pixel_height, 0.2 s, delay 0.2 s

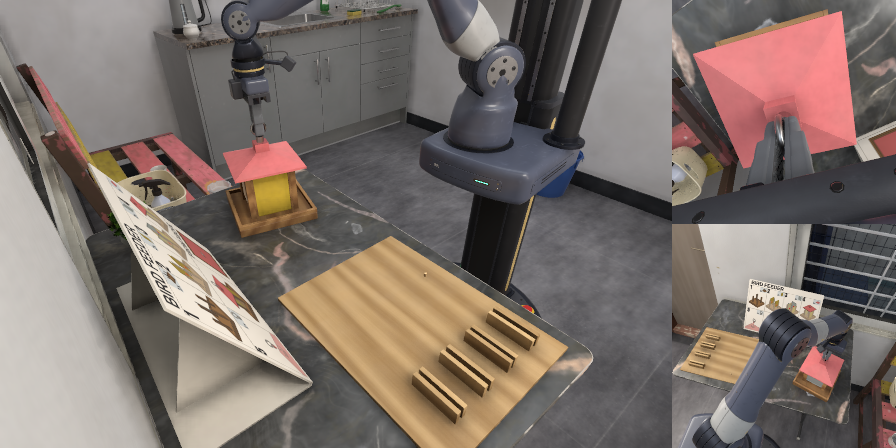R -188 329 866, 0 100 0, 42 0 -91, 5. Base. Camera 545, -2 57 82, 100 4 0

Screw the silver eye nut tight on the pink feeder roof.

R257129214500500500540 B500500500
